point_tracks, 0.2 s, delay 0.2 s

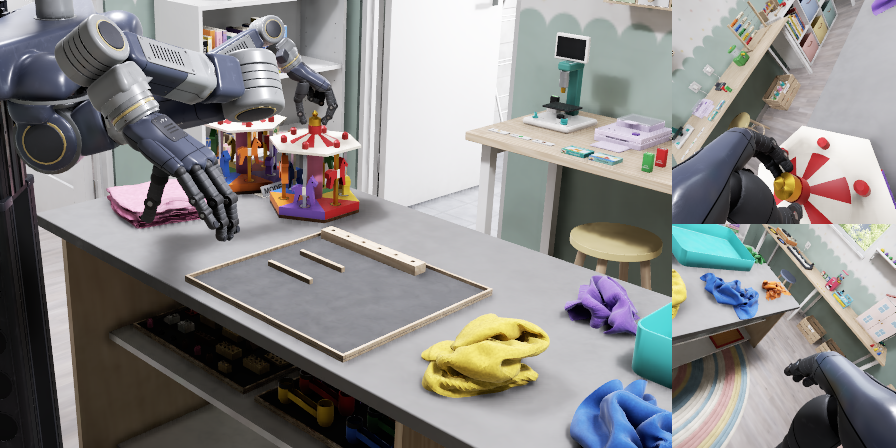R -184 -5 1224, -1 94 35, 93 13 -34, 96, tips 15 -12 123, 21 106 124, 4 106 125, -13 107 122, -28 104 102. L -52 -252 2342, -3 93 36, -99 3 -14, 34, tips 14 -22 124, 23 -71 125, 6 -71 125, -10 -42 57, -22 -40 52. Base. Camera 816, 2 -94 -35
0: (183.5, 125.9, 1.182)
1: (148.1, 213.0, 1.244)
2: (229.4, 225.1, 1.204)
3: (0.015, -0.012, 0.123)
4: (0.021, 0.106, 0.124)
5: (0.004, 0.106, 0.125)
6: (-0.013, 0.107, 0.122)
7: (-0.028, 0.104, 0.102)
10: (314.2, 68.4, 2.299)
11: (302.2, 118.1, 2.338)
12: (324.4, 117.8, 2.346)
13: (0.014, -0.022, 0.124)
14: (0.023, -0.071, 0.125)
15: (0.006, -0.071, 0.125)
16: (-0.010, -0.042, 0.057)
17: (-0.022, -0.040, 0.052)
base: (0.000, 0.000, 0.000)

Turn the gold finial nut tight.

0: (184.0, 126.3, 1.182)
1: (148.5, 213.3, 1.244)
2: (229.9, 225.5, 1.204)
10: (314.9, 68.1, 2.300)
11: (307.9, 119.7, 2.323)
12: (319.6, 115.7, 2.361)
13: (0.015, -0.026, 0.124)
14: (0.023, -0.068, 0.125)
15: (0.007, -0.067, 0.125)
16: (-0.010, -0.040, 0.066)
17: (-0.021, -0.039, 0.060)
